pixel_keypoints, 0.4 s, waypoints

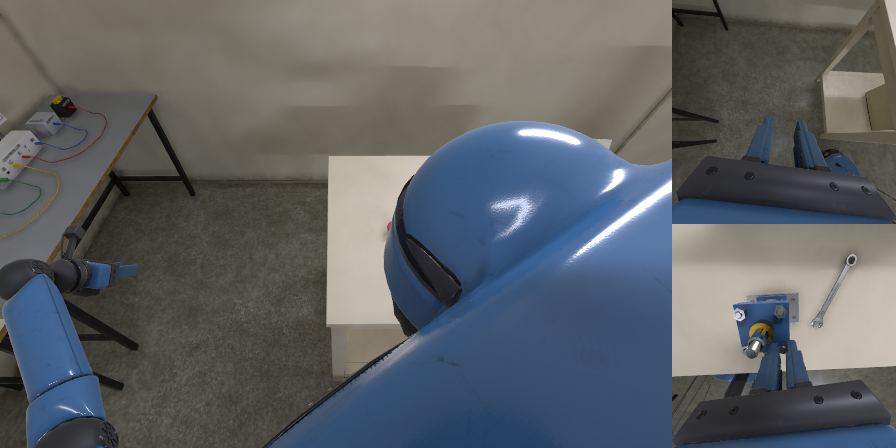R 555 48 863, 0 62 79, 99 -10 8, 12. L -521 112 762, 9 6 99, 99 12 -10, 30. Base. Head -48 52. Camera 876, 0 -62 -79

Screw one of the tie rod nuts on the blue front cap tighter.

R723482502697526498699520507 L244574500 B500500500 E500500
